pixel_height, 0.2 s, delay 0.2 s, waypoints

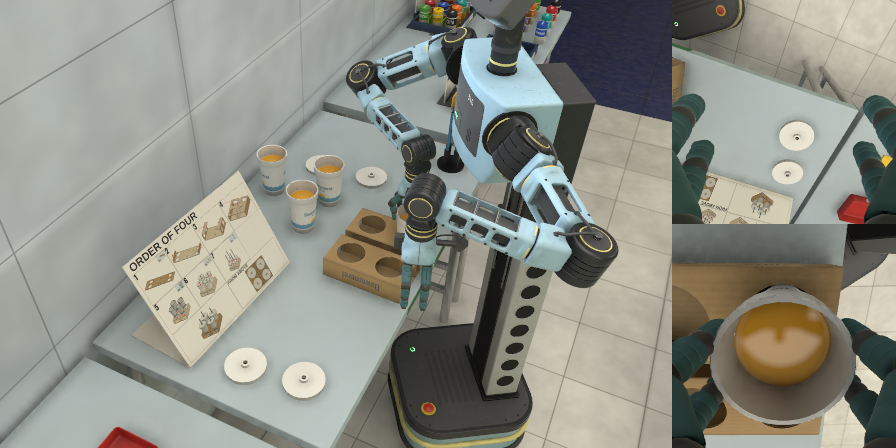R 214 1189 1385, 1 100 1, 89 -1 -46, 68, tips 19 -43 131, 19 41 131, -19 42 130, -19 -43 130. L 165 989 951, 0 100 0, -13 0 -99, 104, tips 19 60 131, 19 -60 131, -19 -60 131, -19 60 131. Base. Camera 1325, 0 66 75, 100 0 0

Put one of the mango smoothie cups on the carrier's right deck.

R412216133499500502486t500505500i500491500m500491499r500511499 L414280335501500499499i500500500m500500499r500500500 B500500500
